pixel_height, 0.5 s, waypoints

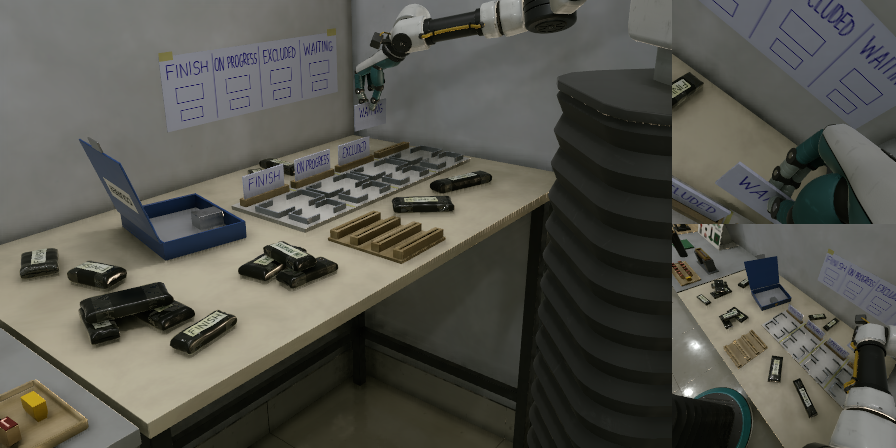R 70 333 1626, -4 100 4, -74 -5 67, 0, tips 15 38 124, 24 51 124, 8 51 125, -11 43 56, -22 42 51. Base. Camera 476, -1 37 93, 100 3 0

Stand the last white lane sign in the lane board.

R369103143500500500500t501517493i498494498m497489494r500500500l501500500 B437460516
